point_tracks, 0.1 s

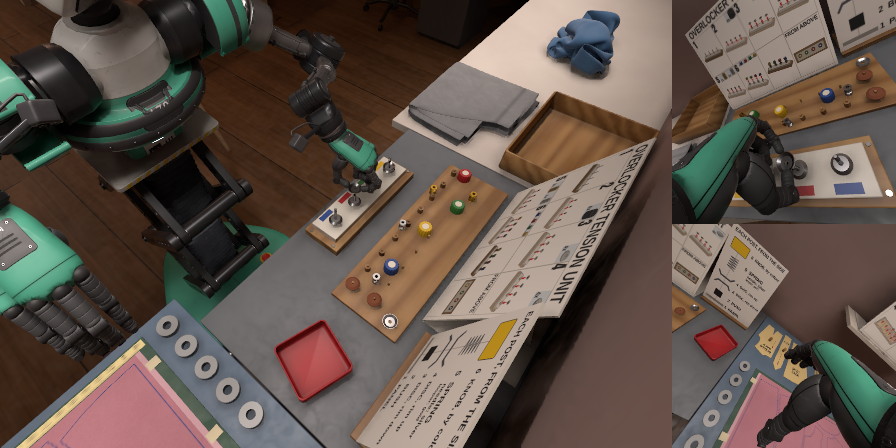R -278 86 443, 3 58 81, 76 52 -39, 96, tips 15 -12 123, 21 106 124, 4 106 125, -13 107 122, -28 104 102. L 43 -76 839, 0 63 77, -94 -27 22, 14, tips 17 -26 107, 18 -66 108, 7 -44 65, -10 -42 57, -22 -41 52. Base. Camera 1525, -3 -58 -81
0: (24.7, 240.7, 0.345)
1: (71.2, 268.8, 0.466)
2: (122.8, 327.9, 0.420)
3: (0.015, -0.012, 0.123)
4: (0.021, 0.106, 0.124)
5: (0.004, 0.106, 0.125)
6: (-0.013, 0.107, 0.122)
7: (-0.028, 0.104, 0.102)
10: (357.0, 145.3, 0.746)
11: (347.5, 186.6, 0.842)
12: (362.0, 190.4, 0.835)
13: (0.017, -0.026, 0.107)
14: (0.018, -0.066, 0.108)
15: (0.007, -0.044, 0.065)
16: (-0.010, -0.042, 0.057)
17: (-0.022, -0.041, 0.052)
base: (0.000, 0.000, 0.000)

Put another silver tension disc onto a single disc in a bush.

0: (24.8, 240.8, 0.345)
1: (71.3, 268.8, 0.466)
2: (122.9, 327.9, 0.420)
10: (357.0, 147.0, 0.749)
11: (348.3, 188.1, 0.845)
12: (361.3, 191.5, 0.839)
13: (0.016, -0.027, 0.106)
14: (0.018, -0.062, 0.107)
15: (0.007, -0.044, 0.067)
16: (-0.010, -0.041, 0.059)
17: (-0.022, -0.041, 0.054)
